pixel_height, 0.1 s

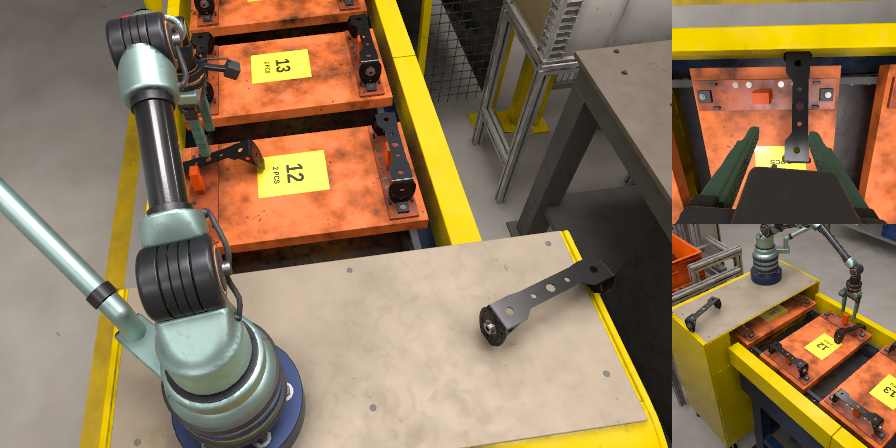R -284 727 748, 0 100 -1, -2 1 100, 60. Camera 849, -3 81 59, 100 4 0

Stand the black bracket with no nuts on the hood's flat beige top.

R200139100501491500500
